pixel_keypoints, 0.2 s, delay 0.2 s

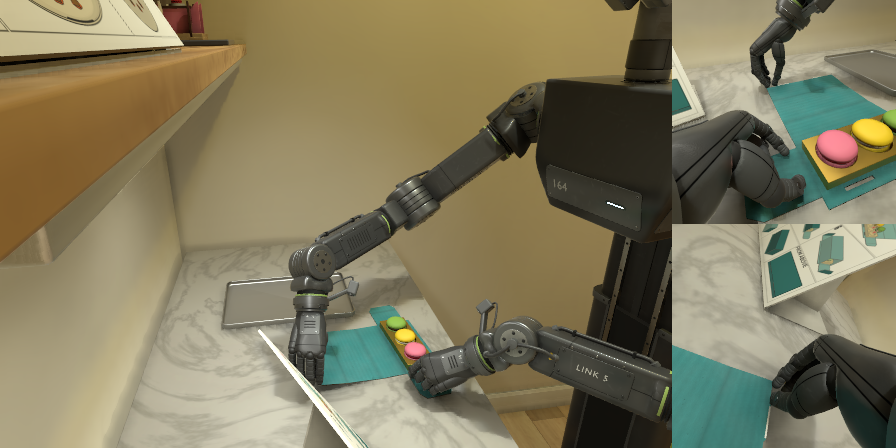R -34 273 831, 1 93 37, -4 37 -93, 2, tips 11 33 104, 17 48 106, 4 47 105, -11 48 103, -23 49 92. L 167 277 852, -15 55 82, 97 -10 24, 15, tips 16 -22 103, 14 -62 104, 5 -37 61, -8 -34 54, -18 -33 49. Base. Camera 1408, -2 -93 -37

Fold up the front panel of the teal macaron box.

R479630492482710490481720496t502511496i500491497m500497499r500500500l500500500 L611696508600724507579730506t497506501i498499501m500500499l500500500 B500500500
